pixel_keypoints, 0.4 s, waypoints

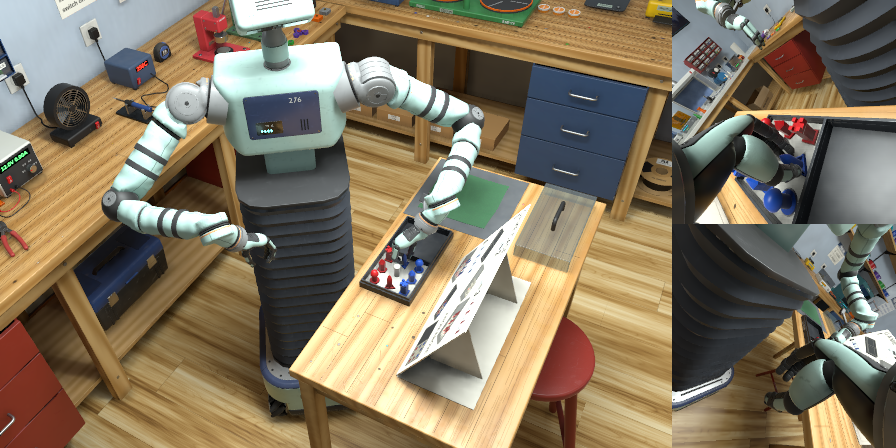R -197 93 1669, 6 72 69, 85 -40 34, 26, tips 12 20 104, 18 58 105, 3 59 106. L 183 91 1742, 4 69 72, 90 -34 28, 14, tips 12 -25 105, 18 -52 106, 3 -52 105. Base. Camera 1320, -6 -72 -69

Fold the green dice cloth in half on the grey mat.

R416503500414559499432546501t500500500i500499500m500500500 L568502499573544500560552499t501502499i500495499m500496500 B500500499
